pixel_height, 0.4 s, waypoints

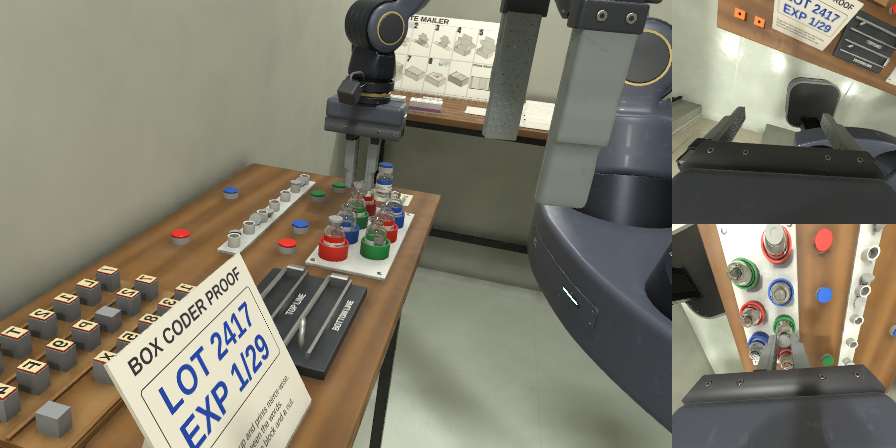R 60 273 837, 0 100 0, -96 0 28, 18. L 108 70 301, 0 100 0, 4 0 100, 110. Camera 353, 3 38 92, 100 -9 0

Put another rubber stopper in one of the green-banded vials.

R358182074500500500497 L527142282
